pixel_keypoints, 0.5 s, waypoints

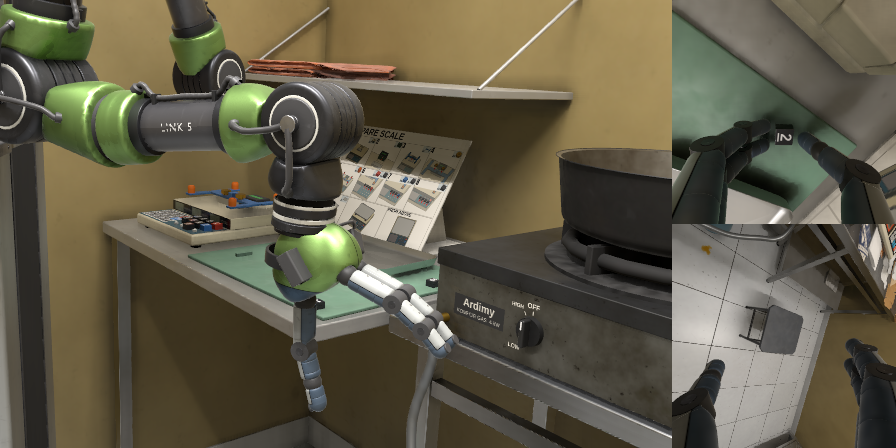R 36 134 670, 49 87 -7, 76 -46 -46, 126, tips 0 -75 146, 12 74 147, -12 74 147. L -52 21 1730, -1 95 31, 33 -29 90, 29, tips 0 24 145, 12 -23 146, -12 -23 146. Base. Camera 423, 5 -98 -21

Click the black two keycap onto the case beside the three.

R475546500479754500601668500t500500500i500500500m500500500 L478440500479510493476514507t500492500i500509500m500509500 B501500500
